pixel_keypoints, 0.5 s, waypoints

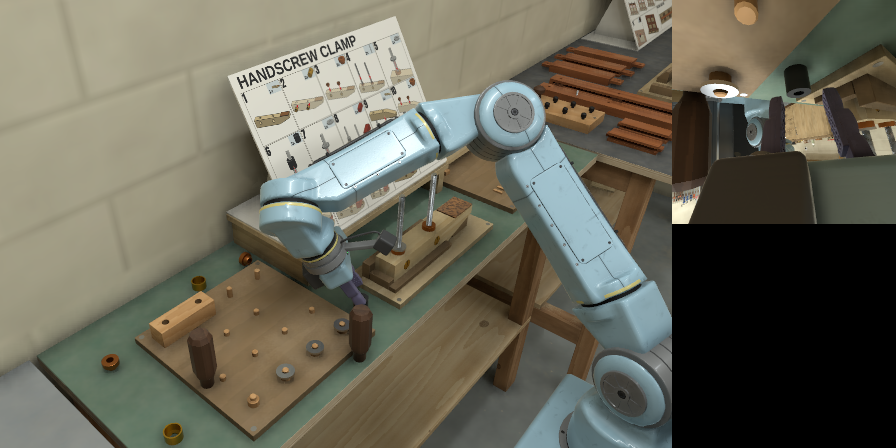R 33 112 935, 49 69 53, -8 -58 81, 35. Base. Camera 665, 0 -82 -57

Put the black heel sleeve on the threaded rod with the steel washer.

R483542515523636514519600513 B500500500
